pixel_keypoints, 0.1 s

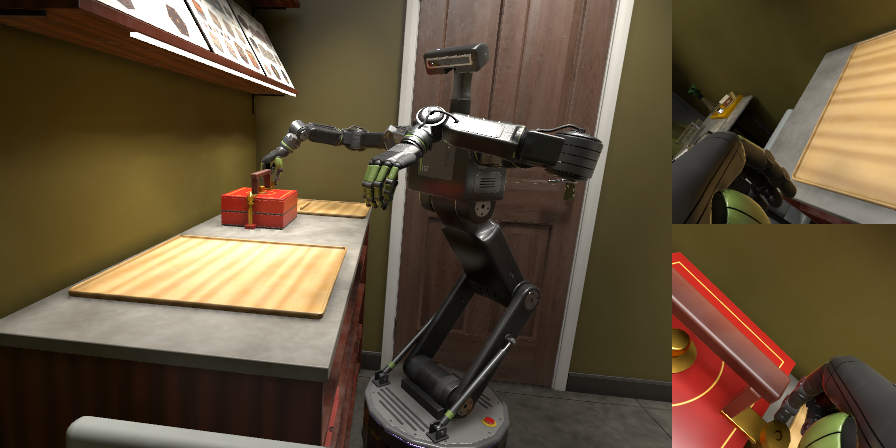R -249 -162 1634, -4 98 22, -100 -3 -4, 9, tips 12 31 125, 17 65 126, 7 45 69, -10 41 63, -21 41 56. L 90 -47 915, -20 98 7, 73 10 68, 24, tips 15 -27 124, 21 -66 125, 4 -67 126, -12 -66 122, -27 -69 109. Base. Camera 1196, 4 -98 -22

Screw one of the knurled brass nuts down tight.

R435388500438436500433435500t504499500i497500500m500500499r500500500l500500500 L552384500548468502533464498t500500500i500500500m500500500r500500500l500500500 B500500500
